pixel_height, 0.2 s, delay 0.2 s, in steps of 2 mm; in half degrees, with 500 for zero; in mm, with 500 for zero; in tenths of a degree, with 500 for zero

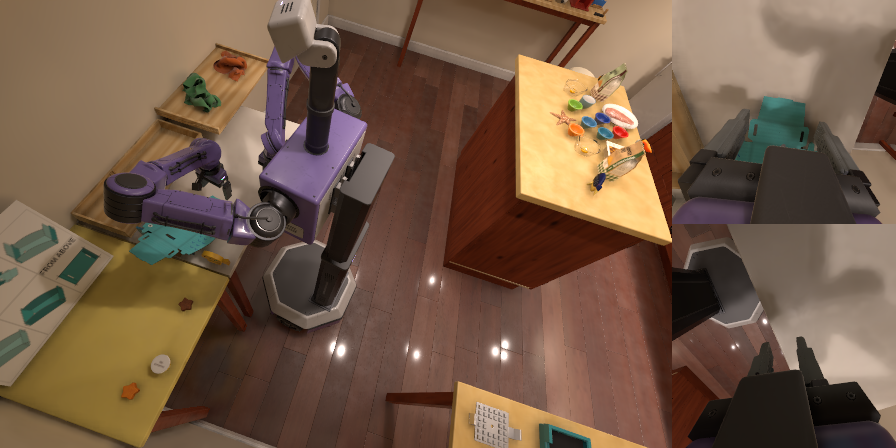R -131 995 763, -9 99 5, -90 -10 43, 36. L -322 972 667, -5 100 2, 89 5 -45, 94. Base. Camera 1865, 11 86 49, 99 -13 0

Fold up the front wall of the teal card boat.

R271176435 L219198415501502501500 B500500500
